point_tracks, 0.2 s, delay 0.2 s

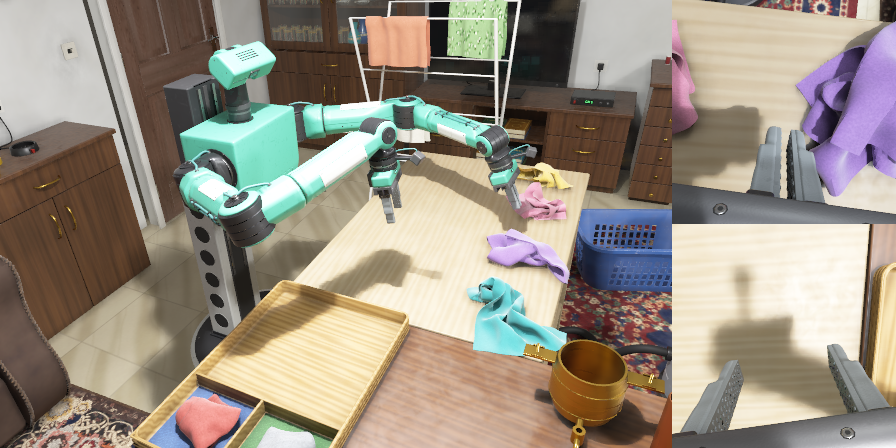R 147 -33 1337, 23 86 45, -30 50 -81, 70. L 535 -60 1568, 43 85 30, -51 51 -70, 6. Base. Camera 1668, -7 -86 -51
0: (384.0, 166.6, 1.283)
1: (396.7, 201.4, 1.374)
2: (389.2, 218.6, 1.301)
10: (501.6, 167.2, 1.531)
11: (514.1, 205.0, 1.559)
12: (516.4, 200.8, 1.577)
base: (0.000, 0.000, 0.000)

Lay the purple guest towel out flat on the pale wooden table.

0: (384.0, 166.6, 1.283)
1: (396.8, 201.5, 1.373)
2: (389.3, 218.6, 1.301)
10: (492.5, 167.9, 1.524)
11: (505.5, 205.4, 1.556)
12: (511.5, 198.4, 1.573)
